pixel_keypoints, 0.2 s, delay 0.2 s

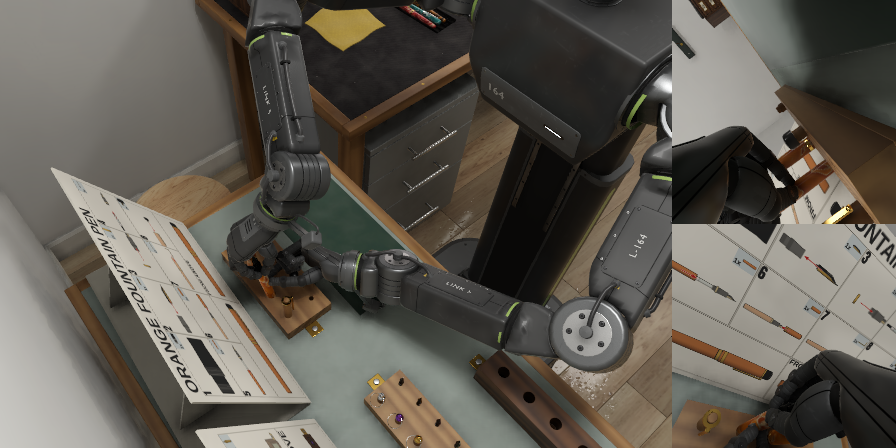R -119 72 941, 12 56 82, -95 30 -6, 2, tips 17 33 103, 19 45 104, 4 51 105, -9 36 47, -18 35 43. L -102 89 978, -91 41 -12, 41 75 -53, 0, tips 13 -35 103, 14 -47 105, 6 -36 57, -9 -35 50, -18 -34 46. Base. Camera 917, 0 -58 -81

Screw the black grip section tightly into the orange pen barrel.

R404504501428565500418569501t496511497i500498500m500489495r500500500l501499500 L501537498437590497433575497t501499500i501506498r500500500l500500500 B500500500
